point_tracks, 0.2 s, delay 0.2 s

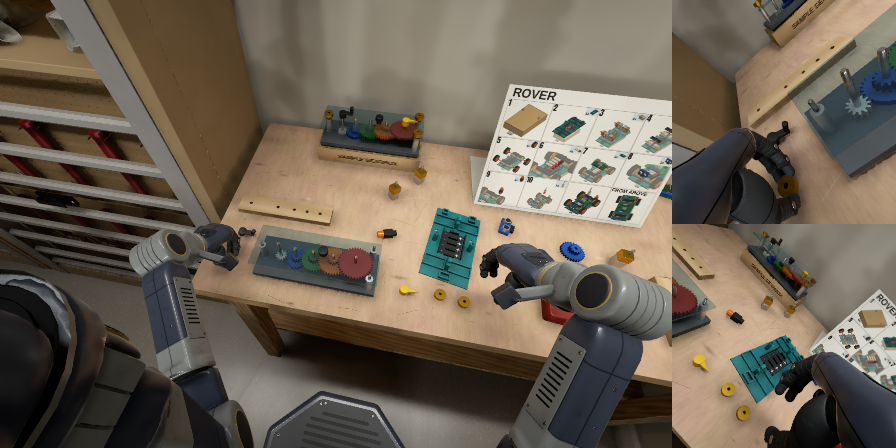R 291 112 582, 0 57 82, -5 -82 57, 36, tips 15 21 124, 24 72 126, 6 72 125, -10 40 66, -21 39 59. L -256 80 762, -1 57 82, -21 80 -56, 18, tips 15 -31 124, 23 -63 125, 6 -64 125, -10 -43 56, -22 -42 51. Base. Head 12 55. Camera 685, 0 -57 -82
0: (525.6, 251.1, 0.483)
1: (499.0, 298.5, 0.566)
2: (488.6, 270.2, 0.598)
3: (0.015, 0.021, 0.124)
4: (0.024, 0.072, 0.126)
5: (0.006, 0.072, 0.125)
6: (-0.010, 0.040, 0.066)
7: (-0.021, 0.039, 0.059)
10: (212.9, 228.4, 0.663)
11: (225.3, 263.1, 0.751)
12: (231.5, 249.6, 0.772)
13: (0.015, -0.031, 0.124)
14: (0.023, -0.063, 0.125)
15: (0.006, -0.064, 0.125)
16: (-0.010, -0.043, 0.056)
17: (-0.022, -0.042, 0.051)
base: (0.000, 0.000, 0.000)
head: (0.209, 0.961)

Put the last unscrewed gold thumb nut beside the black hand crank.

0: (525.5, 251.0, 0.483)
1: (498.9, 298.5, 0.566)
2: (488.6, 270.1, 0.598)
4: (0.024, 0.072, 0.125)
10: (213.0, 228.5, 0.663)
11: (224.8, 264.4, 0.750)
12: (232.2, 248.4, 0.774)
13: (0.015, -0.027, 0.125)
14: (0.023, -0.067, 0.125)
15: (0.006, -0.068, 0.125)
16: (-0.011, -0.042, 0.056)
17: (-0.021, -0.042, 0.051)
head: (0.208, 0.959)
